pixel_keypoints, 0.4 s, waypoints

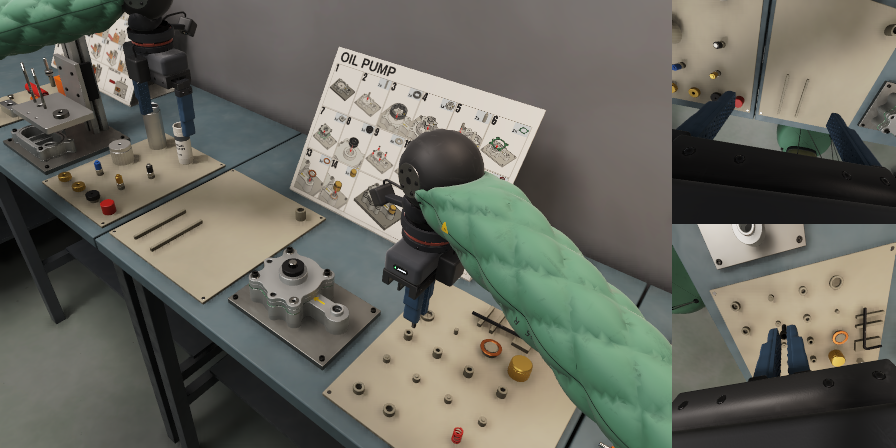R 104 109 670, -3 79 61, 64 -45 62, 9. L -293 -184 891, -3 79 61, 77 41 -49, 110. Base. Camera 1388, 3 -79 -61

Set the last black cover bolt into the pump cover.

R472467566467581562479567556 L318236500 B500500500
